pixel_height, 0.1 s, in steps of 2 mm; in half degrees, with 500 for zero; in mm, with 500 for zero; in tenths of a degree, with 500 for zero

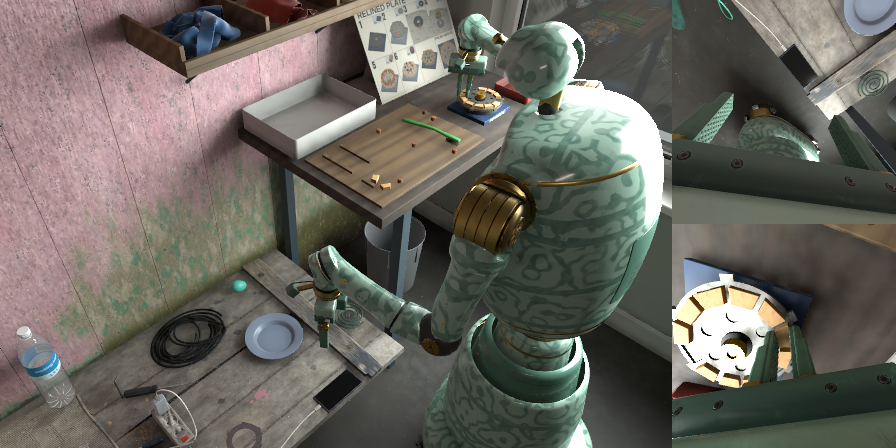R 404 872 1637, 0 100 0, -96 0 28, 15. L -23 1116 895, 0 100 0, 16 0 99, 110. Base. Camera 1746, 0 66 75, 100 0 0

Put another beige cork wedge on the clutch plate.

R462092436500500499514 L328323315 B500500500
